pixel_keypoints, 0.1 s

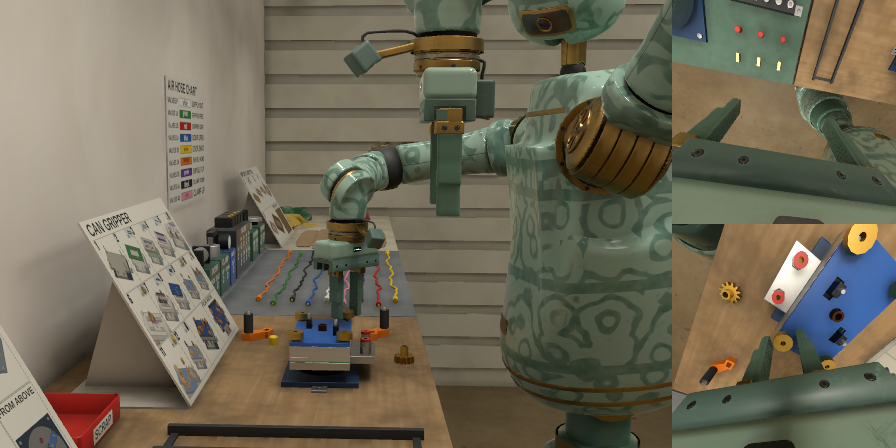R 18 145 1246, -1 99 11, -72 7 -69, 32. L 106 -26 722, -1 99 12, 8 -12 99, 110. Base. Camera 384, 0 -99 -12

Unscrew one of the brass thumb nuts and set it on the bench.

R510522500524625492494628508 L609274500
